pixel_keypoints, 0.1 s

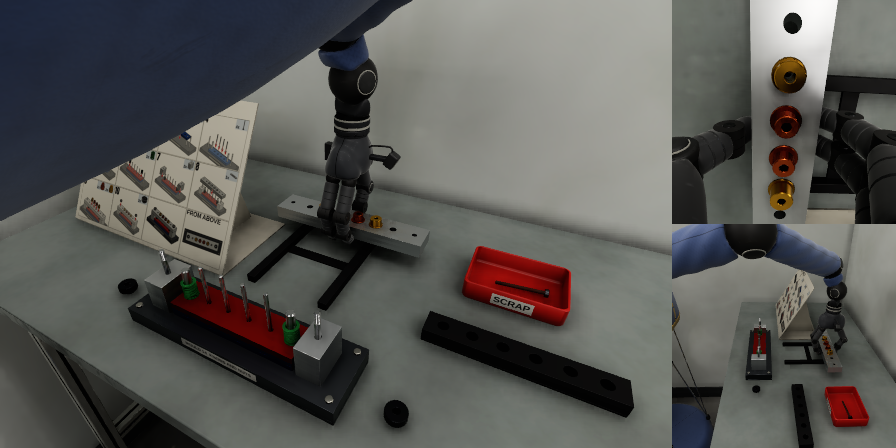R 26 -2 729, 0 85 52, -48 46 -75, 49, tips 0 -36 176, 15 35 178, -15 36 178. Base. Camera 435, -1 -84 -54

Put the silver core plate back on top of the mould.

R515396452519479450506499463t500534487i500474492m500474492 B500500500
